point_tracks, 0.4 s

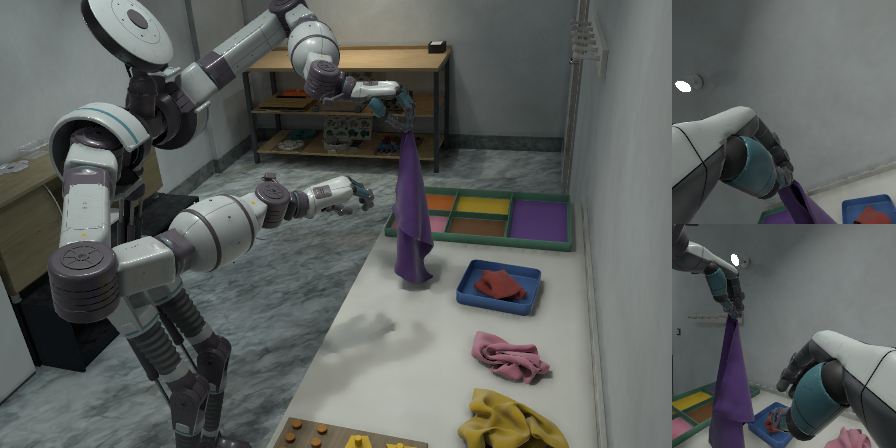R 47 -46 1544, 50 31 81, 82 -47 -32, 24, tips 21 36 153, 30 80 155, 6 81 154. L 185 -264 1636, 58 74 34, -81 50 31, 0, tips 24 -57 151, 30 -67 153, 6 -65 155. Base. Camera 1024, -7 -89 -45
0: (329.8, 187.8, 1.447)
1: (346.5, 209.0, 1.551)
2: (361.1, 200.6, 1.537)
3: (0.021, 0.036, 0.153)
4: (0.030, 0.080, 0.155)
5: (0.006, 0.081, 0.154)
10: (378.9, 88.0, 1.595)
11: (400.7, 126.4, 1.639)
12: (407.0, 122.4, 1.633)
13: (0.024, -0.057, 0.151)
14: (0.030, -0.067, 0.153)
15: (0.006, -0.065, 0.155)
base: (0.000, 0.000, 0.000)

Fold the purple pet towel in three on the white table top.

0: (322.1, 199.4, 1.470)
1: (344.8, 214.0, 1.573)
2: (359.8, 207.5, 1.547)
3: (0.022, 0.033, 0.153)
4: (0.030, 0.083, 0.155)
5: (0.006, 0.083, 0.154)
10: (378.8, 87.5, 1.582)
11: (401.2, 125.4, 1.630)
12: (407.5, 121.1, 1.625)
13: (0.025, -0.081, 0.140)
14: (0.030, -0.054, 0.146)
15: (0.007, -0.053, 0.149)
